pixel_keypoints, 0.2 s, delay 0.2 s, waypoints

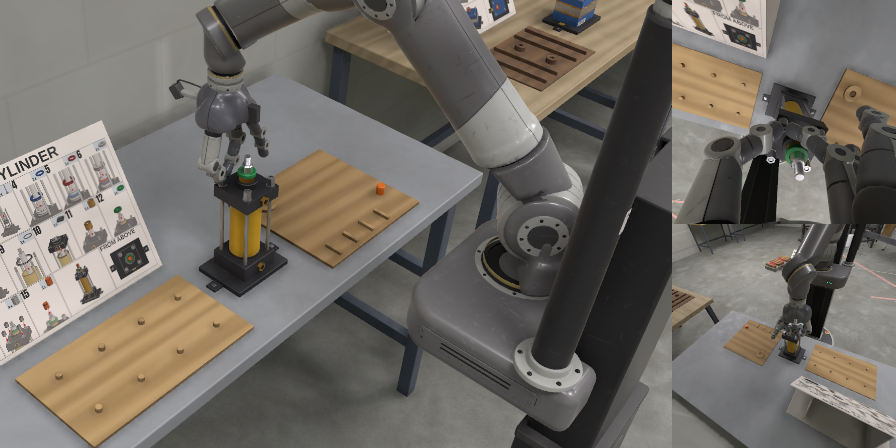R -203 -97 1518, -10 78 61, 39 -54 75, 2, tips 0 -13 173, 30 102 173, 0 12 176, -30 100 174. Base. Camera 1101, 10 -78 -62

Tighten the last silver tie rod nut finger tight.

R387337502382430498392414505t500491502i500518488m500508502r500518488 B500500500
